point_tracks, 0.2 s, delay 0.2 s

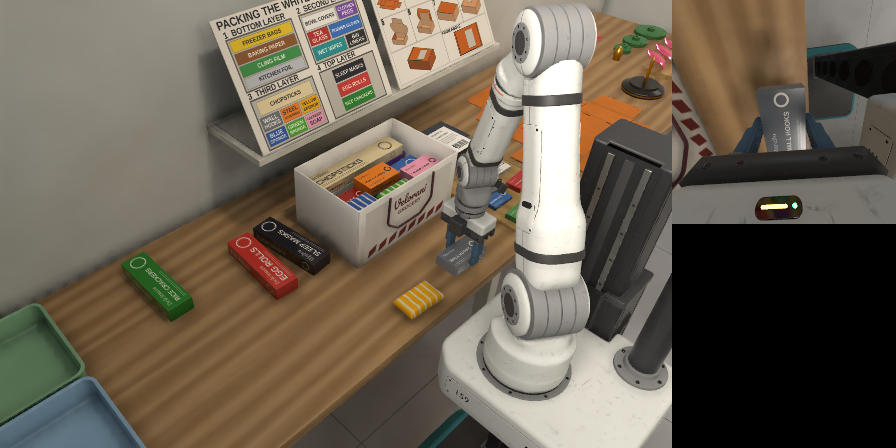R 283 62 1322, 0 76 65, 65 49 -58, 58. Base. Camera 986, 0 -76 -65
0: (468.9, 209.1, 1.244)
1: (447.9, 241.8, 1.345)
2: (474.8, 259.8, 1.300)
base: (0.000, 0.000, 0.000)

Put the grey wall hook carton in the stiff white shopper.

0: (457.3, 177.3, 1.213)
1: (438.0, 214.0, 1.311)
2: (462.6, 229.6, 1.271)
